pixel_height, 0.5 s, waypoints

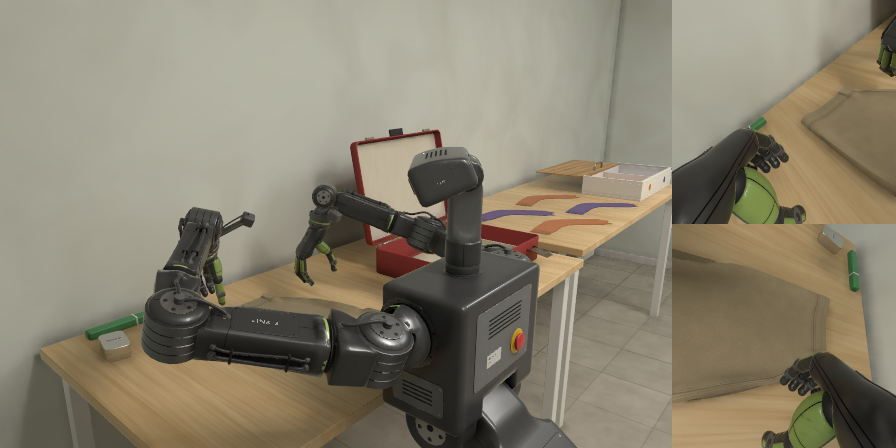R -51 542 1444, 36 92 15, -87 39 -31, 60, tips 15 10 124, 21 84 125, 4 84 125, -13 85 121, -27 88 109. L -281 471 1139, 15 98 9, 56 -1 -83, 56, tips 15 -11 124, 21 -82 125, 4 -82 125, -13 -83 122, -28 -85 109. Base. Camera 628, -1 26 96, 100 2 0

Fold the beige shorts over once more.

R283268101490560528496t500502500i500498500m500498500r500498500l500497500 L217284126501501500501t500500500i500500500m500500500r500500500l500501500 B500500500
